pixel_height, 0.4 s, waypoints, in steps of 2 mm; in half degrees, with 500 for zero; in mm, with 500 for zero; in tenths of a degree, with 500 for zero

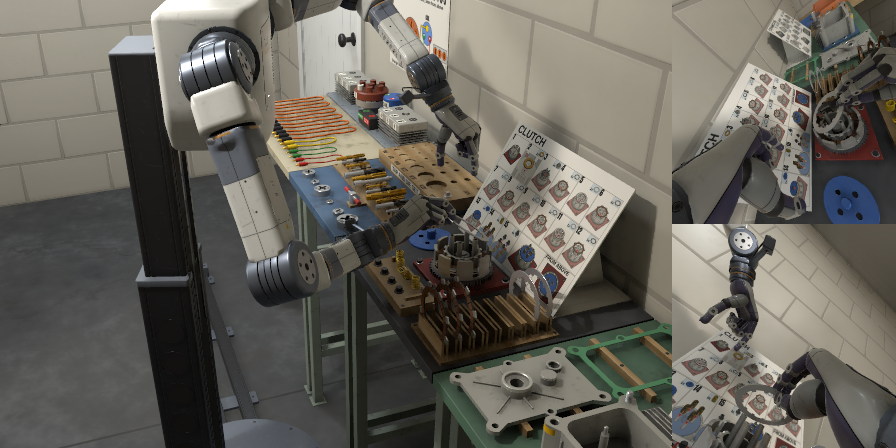R 220 732 1413, 89 35 30, 33 -94 11, 0, tips 15 41 124, 23 53 125, 7 53 125, -10 42 56, -22 42 51. L 263 684 1581, 0 100 0, -76 0 66, 50, tips 15 -2 125, 15 -92 126, 7 -43 74, -10 -41 66, -22 -39 59. Base. Camera 1746, -1 46 89, 100 2 0

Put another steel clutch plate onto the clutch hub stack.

R445226496498499499500t502514494i498493497m499493497r500500501l500500500 L457165531500500500501t499501500i500499500m500500499r500500500l500500500
